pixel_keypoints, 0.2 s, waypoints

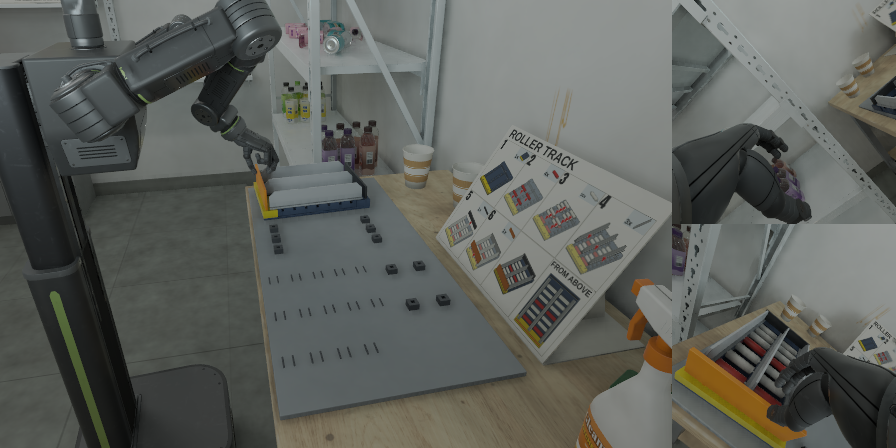R -189 -138 1181, 3 86 52, 97 -14 18, 22, tips 13 22 105, 20 56 106, 6 57 105, -8 34 53, -18 34 47. L -310 -464 1461, 29 81 51, -92 39 -9, 63, tips 12 -1 104, 20 -77 105, 5 -77 106, -8 -34 56, -18 -33 50. Base. Camera 541, 0 -89 -46

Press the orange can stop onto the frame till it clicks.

R420323460416397462436394463t500499500i500501500m500501500r500500502l500500501 L385220500387286499414270500t500501500i500499500m500500500r500500499l500500500
